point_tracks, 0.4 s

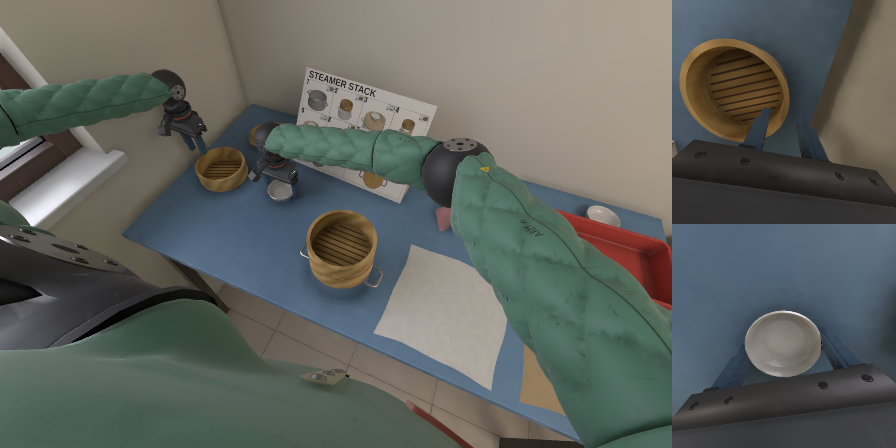R -174 -110 969, 0 57 82, -90 -35 24, 89. L -448 -244 964, 0 57 82, -90 -36 24, 38. Base. Head 25 55. Camera 753, 0 -57 -82
0: (275.5, 162.0, 0.870)
1: (296.2, 194.6, 0.956)
2: (267.4, 183.8, 0.982)
10: (180.7, 115.5, 0.865)
11: (189.6, 144.9, 0.971)
12: (203.6, 150.1, 0.957)
base: (0.000, 0.000, 0.000)
head: (0.435, 0.959)

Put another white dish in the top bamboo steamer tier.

0: (272.2, 147.3, 0.818)
1: (294.0, 183.1, 0.904)
2: (264.4, 172.2, 0.929)
10: (180.7, 115.4, 0.864)
11: (189.6, 144.8, 0.971)
12: (203.6, 150.1, 0.956)
head: (0.434, 0.959)
